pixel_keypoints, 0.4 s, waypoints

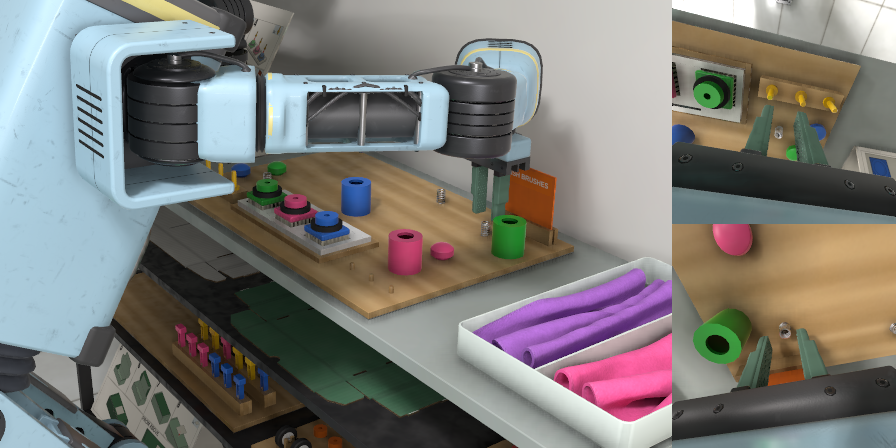R 229 -23 1517, 0 92 38, -57 -31 76, 31. L -174 -133 1660, 0 93 37, -56 -31 77, 26. Base. Camera 612, 0 -92 -38

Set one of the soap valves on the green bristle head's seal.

R655362500 L383283515380383515393393515 B500500500
